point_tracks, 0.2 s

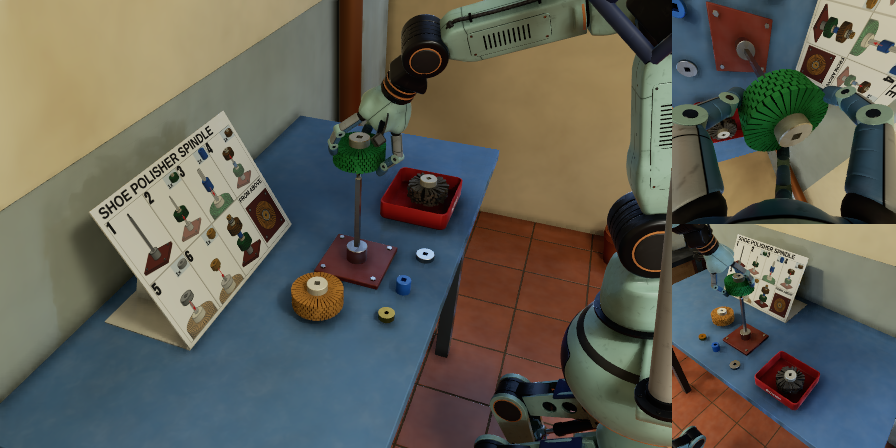R 47 -141 1135, -36 54 76, -68 -71 19, 94, tips 0 -55 147, 48 26 147, -48 27 147. Camera 815, 0 -82 -58
0: (387.6, 103.7, 1.045)
1: (381.1, 169.0, 1.125)
2: (339.7, 127.2, 1.146)
3: (0.000, -0.055, 0.147)
4: (0.048, 0.026, 0.147)
5: (-0.048, 0.027, 0.147)

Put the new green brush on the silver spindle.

0: (387.3, 108.3, 1.051)
1: (378.2, 170.2, 1.132)
2: (342.3, 133.9, 1.151)
3: (0.000, -0.039, 0.145)
4: (0.026, 0.014, 0.144)
5: (-0.027, 0.014, 0.145)
